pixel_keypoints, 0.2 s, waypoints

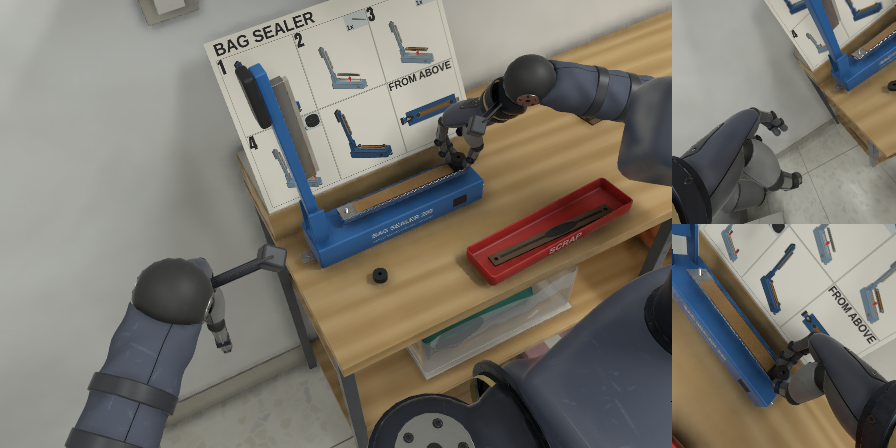R 219 -118 1038, 13 66 74, -72 -45 53, 19, tips 15 31 124, 24 64 125, 6 65 125, -10 41 57, -22 41 51. L -157 123 760, 13 66 74, 41 65 -64, 70, tips 15 -5 124, 24 -89 125, 7 -89 125, -10 -40 66, -21 -39 60. Base. Camera 810, -12 -66 -74

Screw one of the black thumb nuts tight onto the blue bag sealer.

R624317501624405503618394498t500507499i500496499m500496499r499501499l500500500 L351555500391681498371601502t500500500i500501500m500501500r500500500l500500499
